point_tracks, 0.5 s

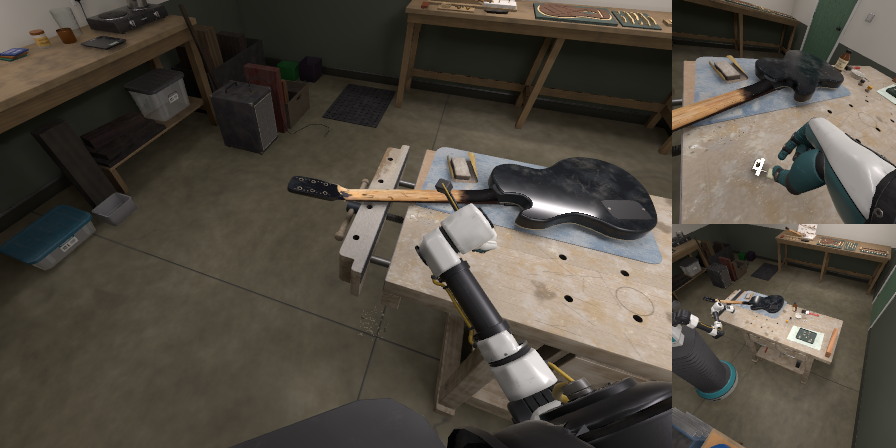R 303 41 763, -13 39 91, 92 -29 26, 3, tips 15 33 124, 16 58 124, 6 44 73, -10 40 65, -21 39 58. Base. Head -18 48. Camera 662, 0 -67 -74
0: (485.1, 220.1, 0.654)
1: (453.3, 240.8, 0.760)
2: (460.9, 238.0, 0.766)
3: (0.015, 0.033, 0.124)
4: (0.016, 0.058, 0.124)
5: (0.006, 0.044, 0.073)
6: (-0.010, 0.040, 0.065)
7: (-0.021, 0.039, 0.058)
base: (0.000, 0.000, 0.000)
head: (-0.312, 0.836)

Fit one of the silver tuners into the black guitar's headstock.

0: (484.8, 219.8, 0.655)
1: (452.3, 240.9, 0.761)
2: (461.3, 237.5, 0.768)
3: (0.015, 0.031, 0.125)
4: (0.015, 0.063, 0.125)
5: (0.006, 0.043, 0.074)
6: (-0.010, 0.040, 0.066)
7: (-0.021, 0.039, 0.060)
